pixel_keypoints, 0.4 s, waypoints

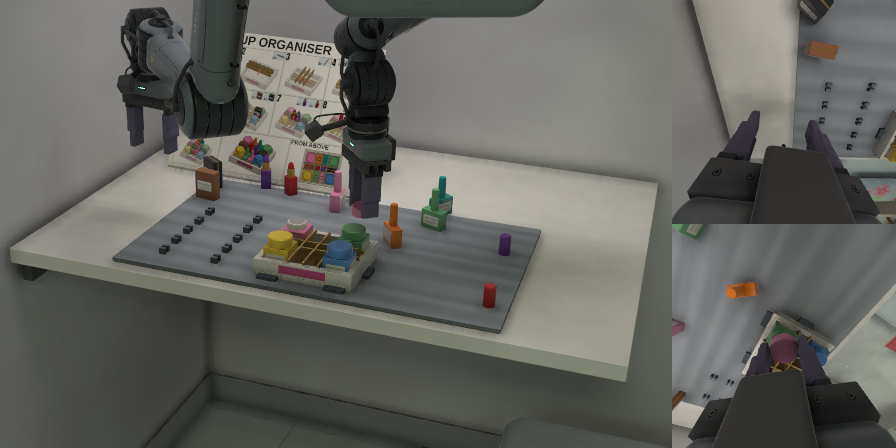R 46 -32 1702, -3 91 40, 36 39 -85, 40. L -331 -148 1871, -3 92 40, 87 22 -44, 66. Base. Camera 767, 3 -92 -40

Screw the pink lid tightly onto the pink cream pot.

R483359512470454507493467517 L315281500 B500500500
